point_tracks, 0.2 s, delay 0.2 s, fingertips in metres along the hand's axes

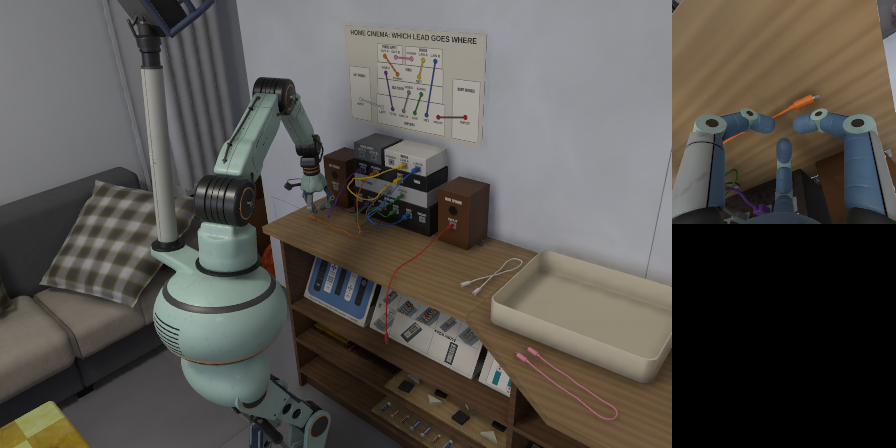R -68 -47 2042, 10 87 48, 31 -48 82, 23, tips 0 -19 133, 17 10 132, -17 10 132. Base. Camera 923, -7 -89 -45
0: (312.0, 179.5, 1.985)
1: (314.1, 212.6, 2.025)
2: (318.1, 207.1, 2.060)
3 thumb: (0.000, -0.019, 0.133)
4 index: (0.017, 0.010, 0.132)
5 middle: (-0.017, 0.010, 0.132)
base: (0.000, 0.000, 0.000)

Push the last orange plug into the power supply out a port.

0: (313.1, 178.2, 1.978)
1: (311.4, 210.6, 2.027)
2: (319.6, 205.8, 2.054)
